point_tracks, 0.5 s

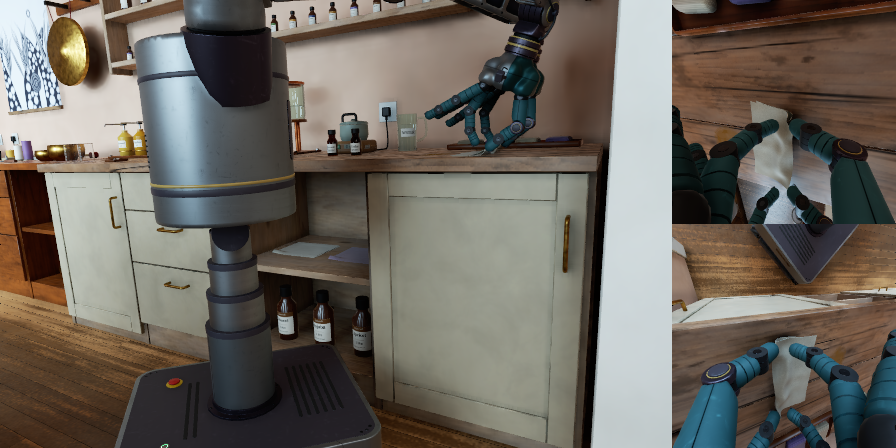R 418 -239 1314, -27 88 40, -81 -43 40, 17, tips 0 -24 232, 37 165 206, 0 21 235, -37 164 207. L 517 -275 1469, -20 92 33, 83 34 -44, 17, tips 0 24 232, 37 -164 206, 0 -21 235, -37 -156 214. Camera 992, -5 -98 -20
0: (500.5, 96.9, 1.266)
1: (489.1, 141.0, 1.306)
2: (477.0, 136.4, 1.321)
3: (0.000, -0.024, 0.232)
4: (0.037, 0.165, 0.206)
5: (0.000, 0.021, 0.235)
6: (-0.037, 0.164, 0.207)
10: (510.6, 97.8, 1.429)
11: (504.1, 137.7, 1.461)
12: (492.6, 134.7, 1.477)
13: (0.000, 0.024, 0.232)
14: (0.037, -0.164, 0.206)
15: (0.000, -0.021, 0.235)
16: (-0.037, -0.156, 0.214)

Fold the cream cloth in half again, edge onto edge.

0: (502.8, 95.3, 1.263)
1: (496.3, 140.6, 1.296)
2: (481.1, 136.3, 1.315)
3: (0.000, -0.028, 0.232)
4: (0.037, 0.164, 0.207)
5: (0.000, 0.026, 0.235)
6: (-0.037, 0.165, 0.206)
10: (512.7, 97.3, 1.425)
11: (510.7, 137.8, 1.450)
12: (496.4, 135.3, 1.471)
13: (0.000, 0.029, 0.232)
15: (0.000, -0.026, 0.235)
16: (-0.037, -0.161, 0.209)
